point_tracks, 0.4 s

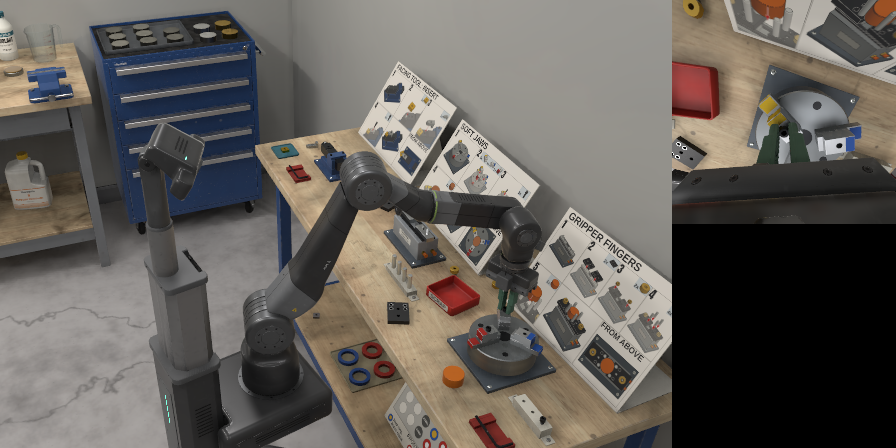R 408 198 1778, -2 83 56, 72 40 -57, 12. Base. Camera 2168, 1 -83 -56
0: (512.8, 265.4, 1.711)
1: (499.5, 302.3, 1.787)
2: (510.8, 308.4, 1.769)
base: (0.000, 0.000, 0.000)

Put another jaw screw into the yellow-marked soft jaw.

0: (512.7, 265.9, 1.711)
1: (499.7, 299.8, 1.796)
2: (510.3, 311.8, 1.760)
